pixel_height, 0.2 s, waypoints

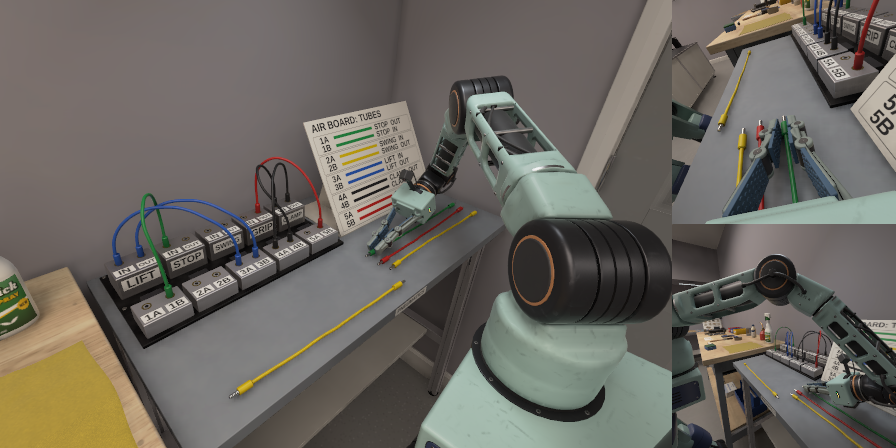R 123 496 728, -63 44 -64, -71 0 70, 11. Base. Camera 518, 2 52 85, 100 -4 0

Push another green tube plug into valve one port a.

R371242052516504484489 B499500500
